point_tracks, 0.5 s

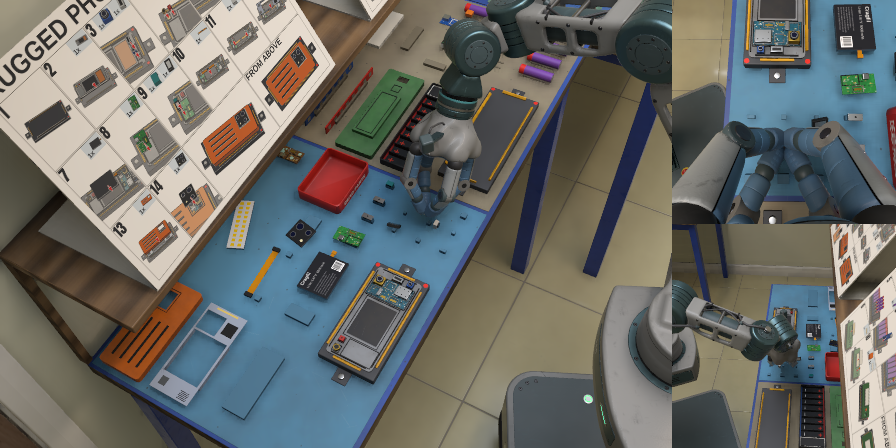R 150 -32 1248, -18 86 47, -28 -50 82, 4, tips 0 -10 157, 10 0 157, 0 13 158, -12 0 158. Base. Camera 1061, -8 -58 -81
0: (446.5, 135.0, 1.192)
1: (430.8, 206.8, 1.238)
2: (425.1, 199.6, 1.258)
3: (0.000, -0.010, 0.157)
4: (0.010, 0.000, 0.157)
5: (0.000, 0.013, 0.158)
6: (-0.012, 0.000, 0.158)
base: (0.000, 0.000, 0.000)

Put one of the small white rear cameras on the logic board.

0: (449.0, 130.8, 1.195)
1: (433.0, 202.0, 1.243)
2: (428.3, 196.2, 1.259)
3: (0.000, -0.003, 0.154)
4: (0.001, 0.000, 0.152)
5: (0.000, 0.001, 0.152)
6: (-0.001, 0.000, 0.153)
